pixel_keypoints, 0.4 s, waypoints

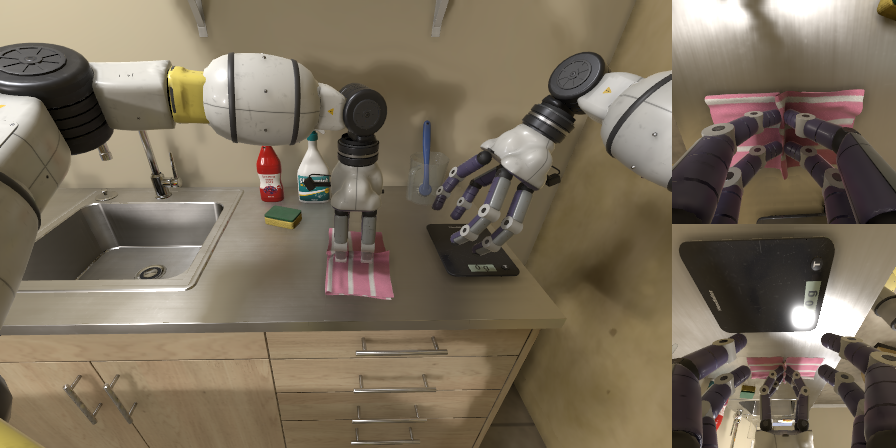R 285 -2 725, -48 74 47, 0 54 -84, 119, tips 30 -72 235, 29 73 235, -29 72 235, -29 -72 235. L 45 67 773, 0 84 54, 7 -54 84, 0, tips 30 10 234, 29 -15 234, -29 -14 235, -29 12 235. Camera 1408, 0 -84 -54

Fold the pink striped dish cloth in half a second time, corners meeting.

R658435500613476496632522504t500500500i500500501m500500500r500500500 L520441482518503488518512479t500478489i500533484m500533483r500466482
